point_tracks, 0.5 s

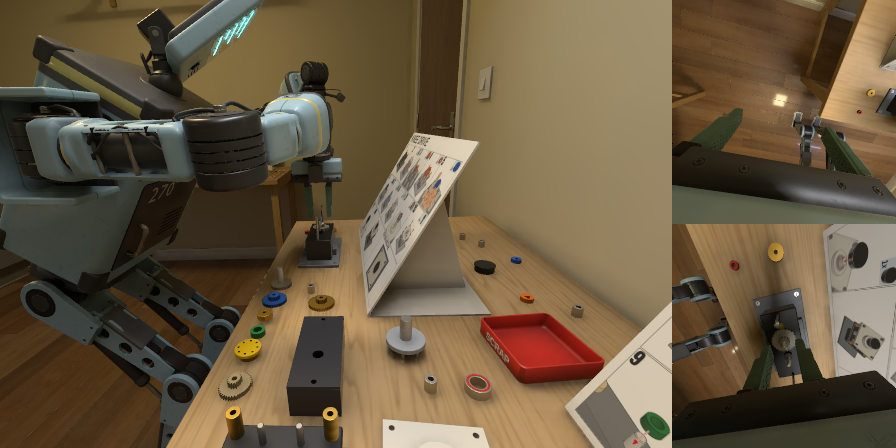R -38 -30 745, 5 95 31, 100 -3 -6, 32. L -61 -294 1087, 5 95 30, -5 31 -95, 110. Base. Camera 297, -5 -95 -30
0: (315.8, 159.3, 0.708)
1: (308.2, 210.7, 0.747)
2: (330.0, 210.1, 0.743)
10: (315.3, 101.3, 1.050)
11: (315.4, 139.3, 1.025)
12: (319.4, 137.5, 1.149)
base: (0.000, 0.000, 0.000)

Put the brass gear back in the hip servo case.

0: (313.1, 142.8, 0.651)
1: (305.0, 199.4, 0.690)
2: (328.5, 198.6, 0.687)
base: (0.000, 0.000, -0.001)
